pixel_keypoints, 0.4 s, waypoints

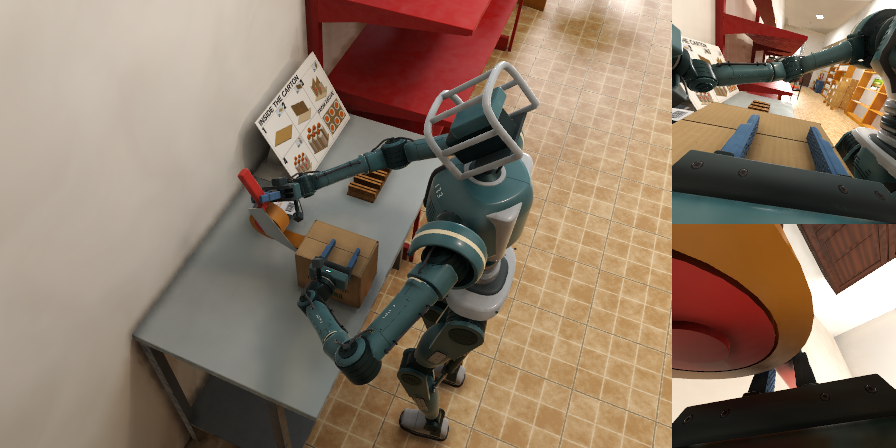R -218 -71 1721, -59 22 -78, 79 -1 -61, 22. L 25 70 1734, 43 -70 58, 90 33 -27, 66. Base. Camera 2432, -1 -63 -78

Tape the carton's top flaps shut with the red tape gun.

R451451500422462496426462503 L489584502519544503495530501 B500500500
